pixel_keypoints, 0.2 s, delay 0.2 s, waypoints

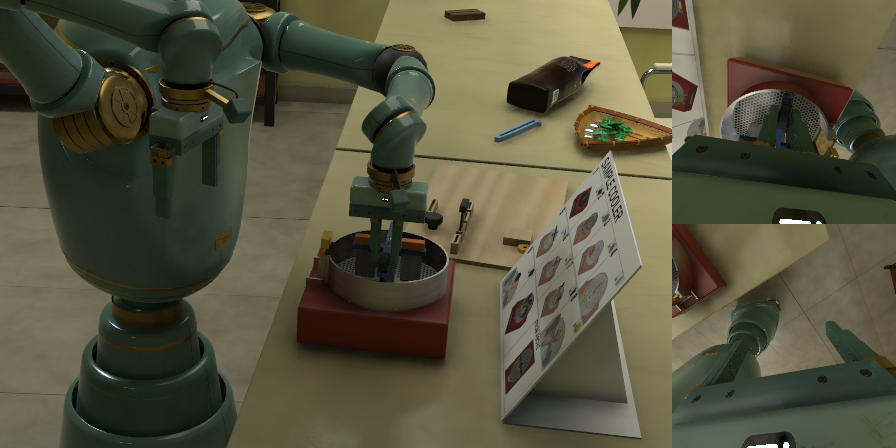R -195 -43 1472, -5 91 42, -39 37 -84, 110. L 73 51 1686, -5 91 42, -99 -10 11, 17. Base. Camera 897, 5 -91 -42

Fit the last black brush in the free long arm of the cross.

R351321500 L553438500532545500563550499 B500500500
